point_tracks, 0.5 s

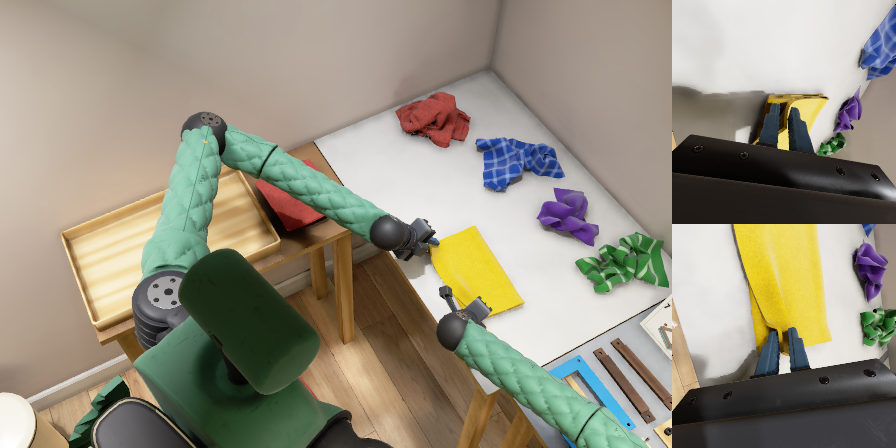R 350 214 1772, 40 -12 91, 64 -68 -37, 13. L 255 55 1890, 62 16 77, 63 -68 -37, 13. Base. Camera 1620, -4 -57 -82
0: (464.3, 321.0, 1.662)
1: (470.8, 313.4, 1.778)
2: (480.2, 304.9, 1.766)
10: (406.3, 237.1, 1.798)
11: (435.1, 239.4, 1.884)
12: (426.7, 247.8, 1.896)
base: (0.000, 0.000, 0.000)

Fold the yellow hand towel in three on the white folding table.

0: (464.6, 320.6, 1.662)
1: (469.8, 314.1, 1.779)
2: (481.8, 303.4, 1.764)
10: (406.5, 236.8, 1.797)
11: (436.5, 238.0, 1.881)
12: (425.7, 248.6, 1.896)
